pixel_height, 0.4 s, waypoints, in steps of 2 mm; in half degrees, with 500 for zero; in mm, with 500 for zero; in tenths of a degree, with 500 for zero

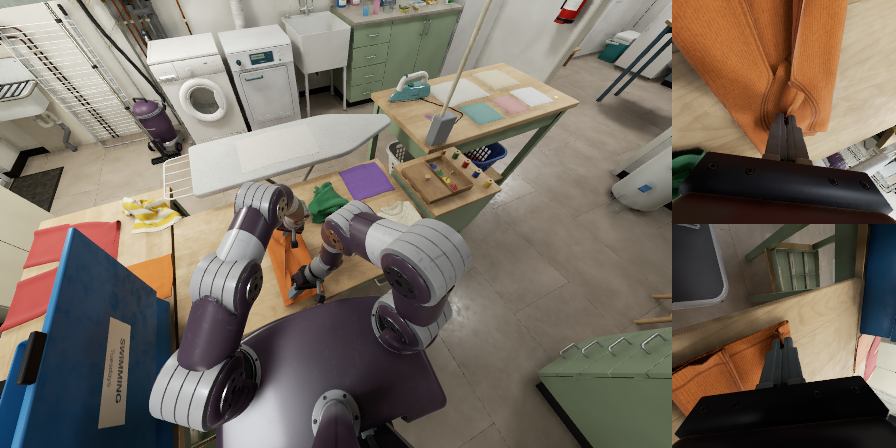R -153 799 234, -61 74 -27, -68 -67 -30, 3. L -208 797 487, -38 91 20, -93 -38 -3, 4. Base. Camera 1637, 0 83 55, 100 0 0

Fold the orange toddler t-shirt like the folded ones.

R291293419500500500514 L285231420499499498514
